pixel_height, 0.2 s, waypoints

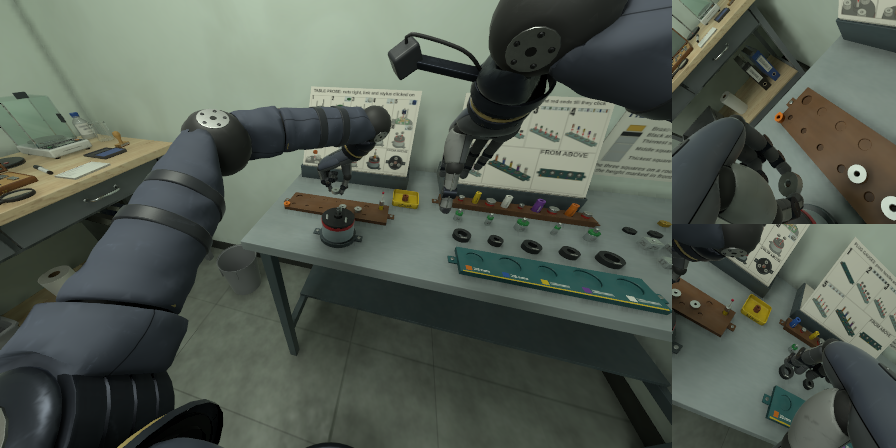R 179 178 321, 0 100 0, 37 0 93, 96, tips 15 -12 123, 21 106 124, 4 106 125, -13 107 122, -28 104 102. L -1 328 575, 0 100 0, 87 0 -49, 10, tips 15 -29 124, 15 -63 125, 7 -44 65, -10 -41 58, -21 -40 53. Camera 448, 0 62 78, 100 0 0

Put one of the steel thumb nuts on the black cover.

R446185270 L340193122499486501490t500492498i501509498m500499498r500499498l500499498
